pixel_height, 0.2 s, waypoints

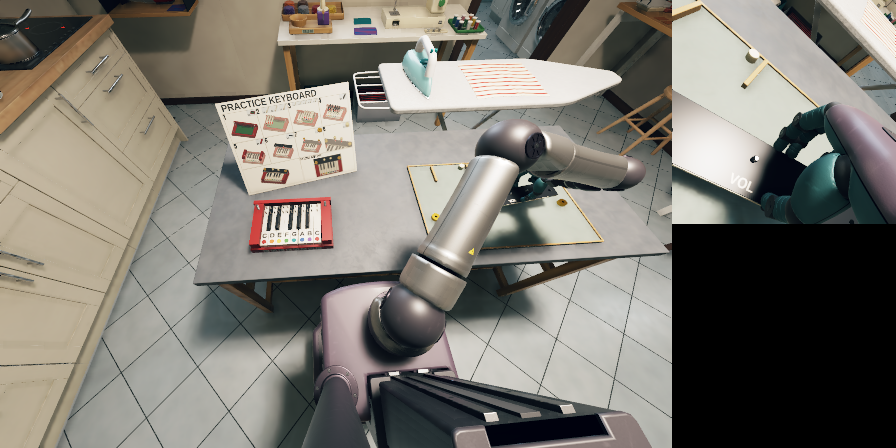R 610 594 465, -1 100 1, -15 -1 99, 42, tips 14 18 125, 24 75 126, 7 75 125, -10 43 56, -22 42 51. Base. Head -4 60. Camera 666, 0 87 50, 100 0 0

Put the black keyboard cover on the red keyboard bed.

R521184105500500500485t504529493i499487498m499488497r500500500l500500500 B500500500
